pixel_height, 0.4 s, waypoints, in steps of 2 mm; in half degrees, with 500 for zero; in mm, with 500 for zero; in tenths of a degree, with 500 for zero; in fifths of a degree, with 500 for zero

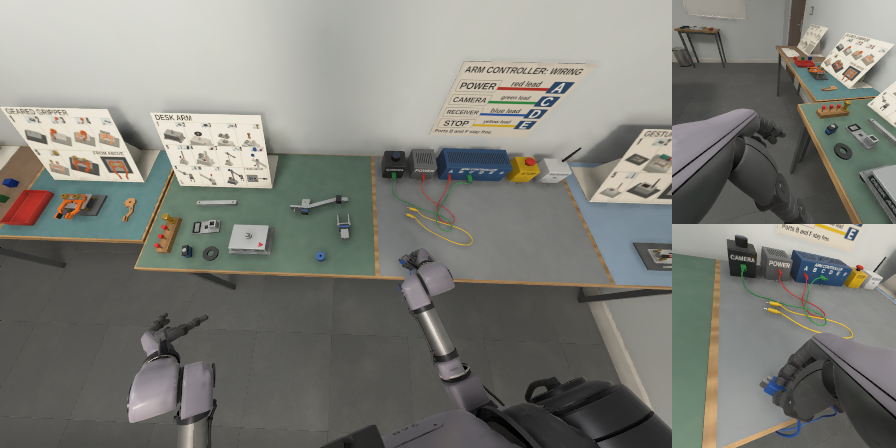R 255 796 213, -33 94 3, 64 20 74, 3, tips 15 38 123, 21 56 125, 5 56 124, -12 43 56, -28 40 51. L -416 663 22, 11 79 60, 99 -15 2, 96, tips 15 12 123, 26 -105 124, 5 -106 125, -16 -106 122, -40 -102 103. Base. Head -18 65. Camera 1656, 0 91 42, 100 0 0

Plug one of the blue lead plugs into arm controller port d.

R405260432473528535497t506537479i498478490m500481489r500499500l500499500 L183318497500500500500t500500500 B500500500 E501500
